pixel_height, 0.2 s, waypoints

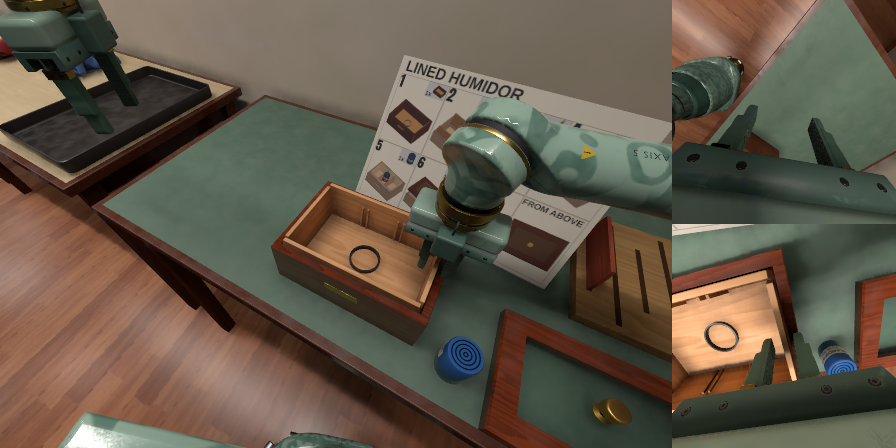R 152 367 222, 1 100 0, 87 -1 -49, 25. L -316 202 378, 1 100 0, 0 0 100, 66. Base. Camera 472, 0 77 64, 100 0 0

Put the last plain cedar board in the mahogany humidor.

R436263107500500500501 L115109271500500500500 B500500500
